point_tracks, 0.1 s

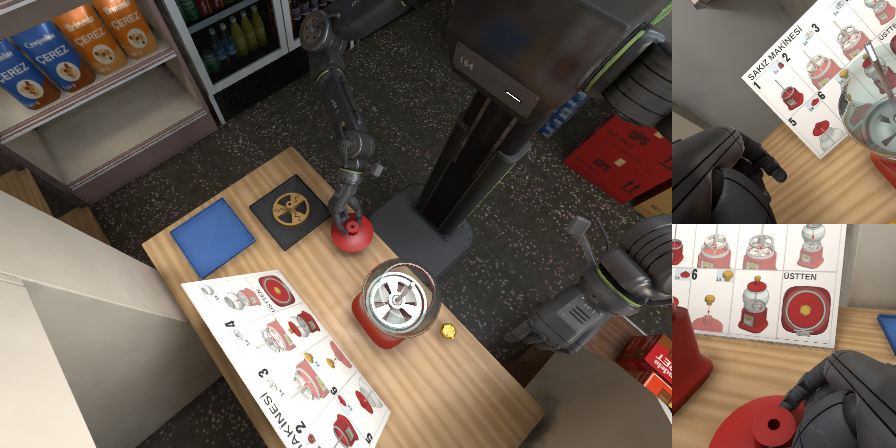R 40 7 812, 37 80 48, -83 52 -22, 15, tips 12 20 104, 13 58 105, 6 37 56, -8 34 51, -18 33 46. L 292 153 493, 1 40 92, 76 -59 25, 35, tips 13 -6 105, 13 -72 106, 5 -36 63, -8 -33 55, -18 -33 50. Base. Camera 1667, -1 -40 -92
0: (333.3, 185.8, 0.755)
1: (356.2, 222.3, 0.816)
2: (345.2, 229.3, 0.808)
3: (0.012, 0.020, 0.104)
4: (0.013, 0.058, 0.105)
5: (0.006, 0.037, 0.056)
6: (-0.008, 0.034, 0.051)
7: (-0.018, 0.033, 0.046)
10: (575.7, 309.8, 0.383)
11: (533.5, 309.7, 0.500)
12: (511.6, 333.6, 0.486)
13: (0.013, -0.006, 0.105)
14: (0.013, -0.072, 0.106)
15: (0.005, -0.036, 0.063)
16: (-0.008, -0.033, 0.055)
17: (-0.018, -0.033, 0.050)
base: (0.000, 0.000, 0.000)

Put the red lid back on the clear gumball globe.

0: (333.1, 176.2, 0.709)
1: (355.2, 217.0, 0.769)
2: (348.5, 221.3, 0.764)
3: (0.015, 0.039, 0.098)
4: (0.016, 0.039, 0.099)
5: (0.006, 0.037, 0.054)
6: (-0.008, 0.034, 0.049)
7: (-0.018, 0.033, 0.044)
10: (575.5, 309.9, 0.383)
11: (533.4, 309.8, 0.500)
12: (511.5, 333.7, 0.486)
13: (0.013, -0.007, 0.105)
14: (0.013, -0.072, 0.105)
16: (-0.008, -0.034, 0.056)
17: (-0.017, -0.033, 0.050)
